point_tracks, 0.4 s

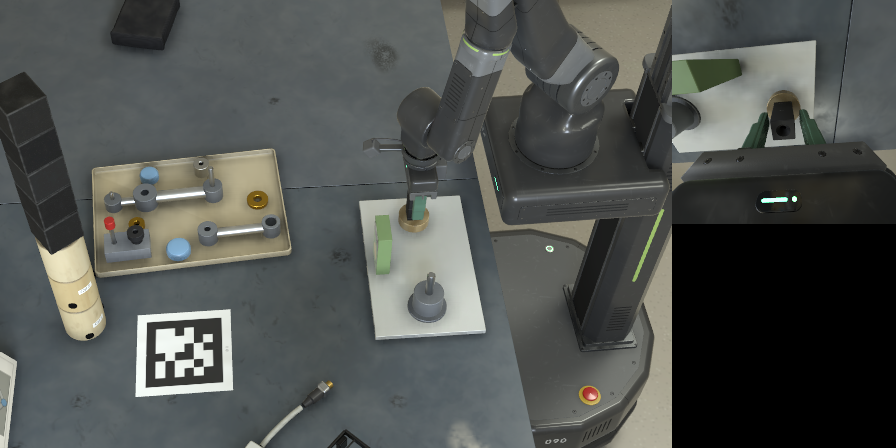R 144 -40 1969, -1 62 79, -8 -79 61, 44. Base. Camera 2353, 1 -61 -79
0: (420.0, 156.9, 1.875)
1: (417.3, 214.9, 1.949)
2: (412.8, 187.6, 1.988)
base: (0.000, 0.000, 0.000)

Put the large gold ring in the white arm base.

0: (420.7, 144.5, 1.850)
1: (417.9, 203.7, 1.925)
2: (413.4, 176.4, 1.964)
